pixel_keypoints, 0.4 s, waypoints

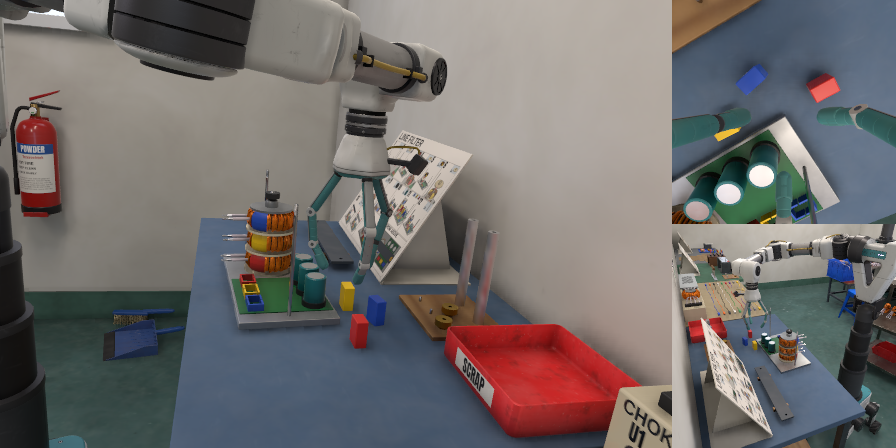R 22 66 783, -10 96 27, -71 12 -69, 67, tips 0 -39 199, 34 20 199, -35 20 200. Base. Camera 373, 9 -96 -27

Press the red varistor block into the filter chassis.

R538499430550607437506629429t500500500i501500500m500500500 B500500500
